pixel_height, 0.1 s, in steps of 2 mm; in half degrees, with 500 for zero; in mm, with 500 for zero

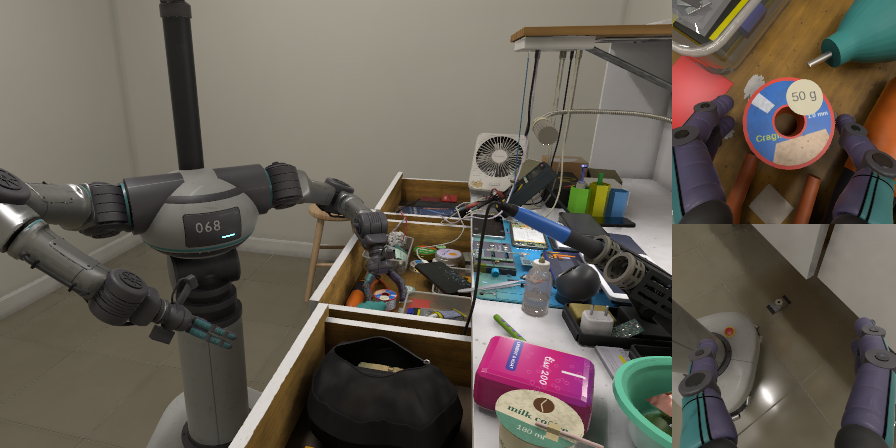R -203 423 685, 64 62 46, 65 -10 -76, 83, tips 0 -50 96, 8 49 97, -8 49 97. L 109 484 913, 16 77 -62, -97 0 -26, 66, tips 0 39 96, 8 -38 97, -8 -38 97. Camera 1137, 0 32 95, 100 0 0

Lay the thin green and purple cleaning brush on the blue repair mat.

L385294330500500500499t500499500i500501500m500501500
